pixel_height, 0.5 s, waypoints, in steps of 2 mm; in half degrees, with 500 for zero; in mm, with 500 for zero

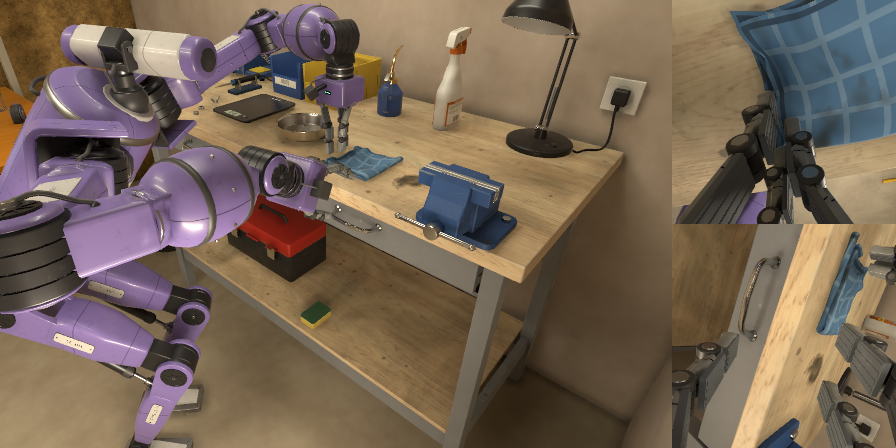R -13 459 814, 42 56 71, 28 -83 48, 77. L 9 448 1042, 0 100 0, 75 0 -67, 2. Camera 1397, 0 55 84, 100 0 0

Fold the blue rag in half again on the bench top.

R328192469 L349134488501531500529
